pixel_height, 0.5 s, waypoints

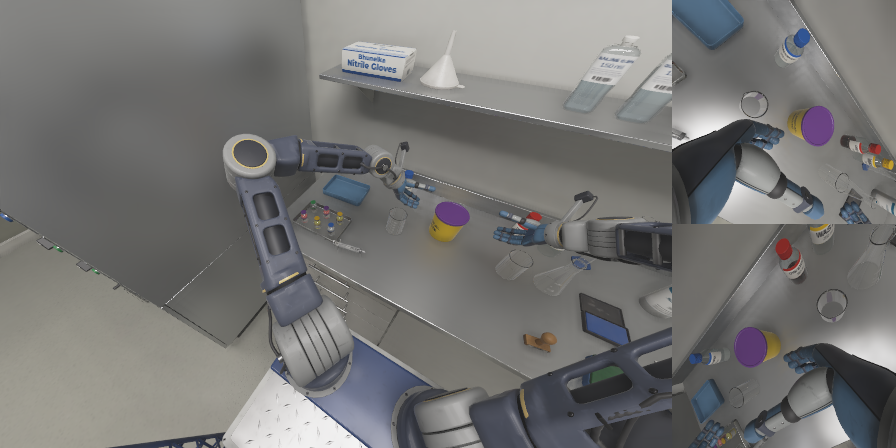R 469 480 417, -68 25 69, 46 88 14, 81, tips 13 -11 103, 18 89 104, 4 90 106, -10 90 102. L 279 480 535, 94 24 -24, 11 -89 -45, 81, tips 13 11 103, 18 -90 104, 3 -90 105, -10 -90 102. Camera 744, 0 76 65, 100 0 0

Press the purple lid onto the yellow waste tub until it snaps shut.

R501222265500500499500t500500500i500500501m500501500r500500500 L422194265500501500500t500500500i500499500m501500500r500500500
